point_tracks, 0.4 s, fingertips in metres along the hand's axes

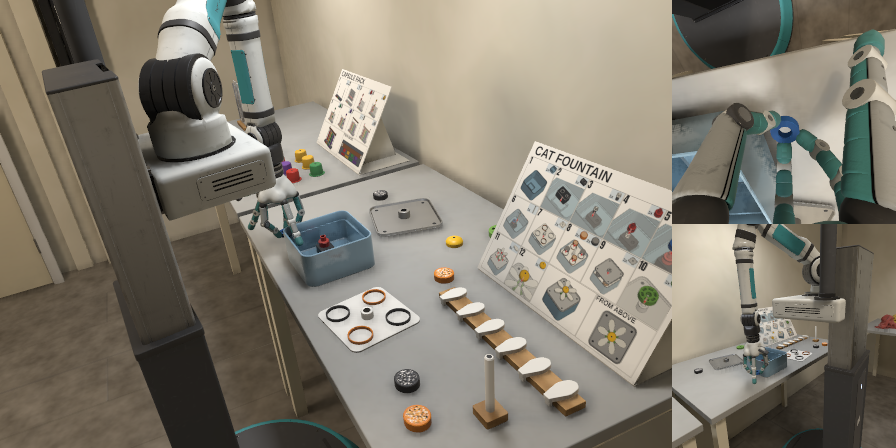R -134 15 1410, 16 90 40, 69 -40 60, 25, tips 0 -20 146, 99 -33 140, 13 17 146, -12 17 146, -94 -31 144. Base. Camera 686, -14 -88 -45
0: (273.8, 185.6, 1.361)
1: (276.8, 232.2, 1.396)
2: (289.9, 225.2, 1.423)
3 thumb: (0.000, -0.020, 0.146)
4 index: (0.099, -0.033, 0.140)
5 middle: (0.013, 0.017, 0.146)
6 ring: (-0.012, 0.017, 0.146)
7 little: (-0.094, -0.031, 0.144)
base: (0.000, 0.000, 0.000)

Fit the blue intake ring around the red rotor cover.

0: (272.5, 177.5, 1.352)
1: (277.5, 223.6, 1.391)
2: (286.5, 219.0, 1.409)
3 thumb: (0.000, -0.010, 0.141)
4 index: (0.101, -0.033, 0.140)
5 middle: (0.006, 0.010, 0.142)
6 ring: (-0.005, 0.009, 0.141)
7 little: (-0.100, -0.033, 0.140)
